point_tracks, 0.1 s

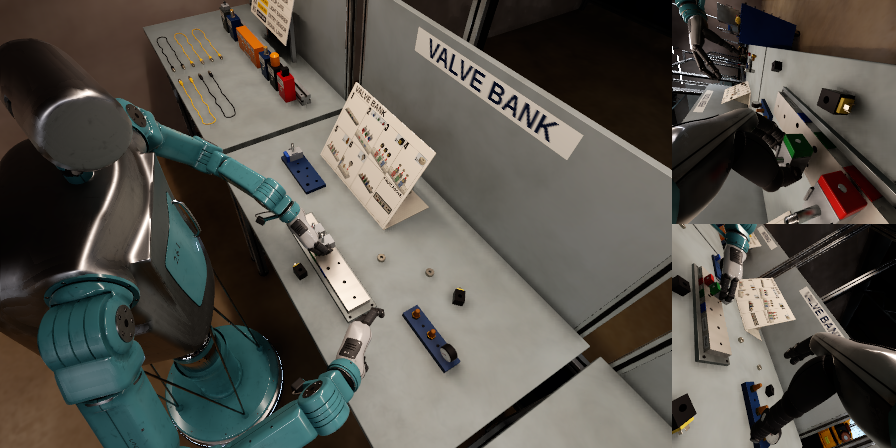R 75 256 817, 44 27 86, 24 -95 18, 96, tips 15 -12 123, 21 106 124, 4 106 125. L -40 58 1095, 49 28 82, -49 -69 53, 27, tips 15 -25 124, 23 -68 125, 6 -68 125. Base. Camera 977, 0 -61 -79
0: (347.0, 339.3, 0.715)
1: (363.4, 366.5, 0.807)
2: (374.9, 313.1, 0.828)
3: (0.015, -0.012, 0.123)
4: (0.021, 0.106, 0.124)
5: (0.004, 0.106, 0.125)
10: (298.0, 232.2, 0.996)
11: (317.7, 236.9, 1.107)
12: (325.2, 248.6, 1.082)
13: (0.015, -0.025, 0.124)
14: (0.023, -0.068, 0.125)
15: (0.006, -0.068, 0.125)
base: (0.000, 0.000, 0.000)

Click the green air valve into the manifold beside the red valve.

0: (347.0, 339.3, 0.715)
1: (363.4, 366.5, 0.807)
2: (374.9, 313.2, 0.828)
10: (299.1, 231.8, 1.000)
11: (319.2, 238.8, 1.108)
12: (324.3, 246.9, 1.091)
13: (0.018, -0.063, 0.109)
14: (0.021, -0.048, 0.119)
15: (0.006, -0.051, 0.117)
